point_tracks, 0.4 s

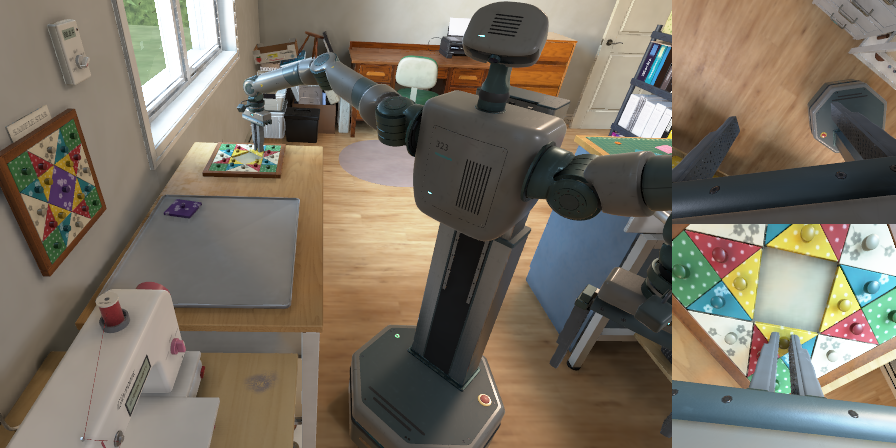R -327 -321 1721, -5 83 56, -76 -39 51, 14. L 373 223 551, -5 83 56, -70 -42 57, 128. Base. Camera 1594, 5 -83 -56
0: (256.2, 119.8, 1.653)
1: (260.7, 148.4, 1.712)
2: (255.3, 146.0, 1.730)
10: (652.4, 327.0, 0.484)
11: (554.5, 354.3, 0.593)
12: (674.0, 426.1, 0.509)
base: (0.000, 0.000, 0.000)

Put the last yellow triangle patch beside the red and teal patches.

0: (256.9, 121.3, 1.660)
1: (262.4, 150.3, 1.715)
2: (254.9, 146.9, 1.740)
10: (652.7, 327.1, 0.484)
11: (554.7, 354.2, 0.593)
12: (674.1, 426.1, 0.509)
